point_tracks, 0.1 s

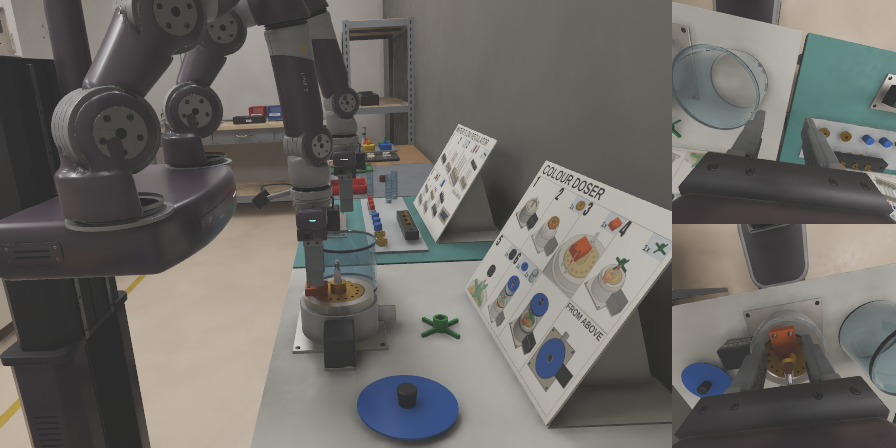R -35 84 882, 4 96 28, 0 -28 96, 50. L 24 -48 1148, 5 96 29, 1 -29 96, 52. Base. Camera 443, -5 -96 -29
0: (311.0, 204.8, 0.848)
1: (314.1, 279.1, 0.848)
2: (315.4, 264.1, 0.915)
10: (342.9, 149.2, 1.114)
11: (345.4, 198.1, 1.183)
12: (345.8, 205.9, 1.114)
base: (0.000, 0.000, 0.000)

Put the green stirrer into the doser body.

0: (322.7, 181.8, 0.836)
1: (326.1, 257.2, 0.836)
2: (326.0, 243.8, 0.903)
10: (342.9, 149.2, 1.114)
11: (345.4, 198.0, 1.182)
12: (345.7, 205.9, 1.114)
